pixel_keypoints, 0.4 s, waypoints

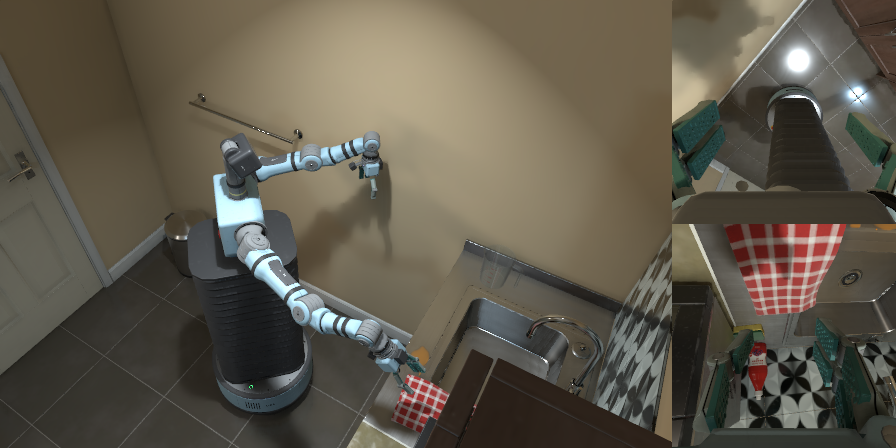R 233 470 1549, 60 69 40, 44 -71 55, 63. L 132 -146 2074, -1 70 71, 23 69 -68, 120. Camera 2523, 0 -70 -71

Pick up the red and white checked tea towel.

R551720547 L531439536534489535526456534
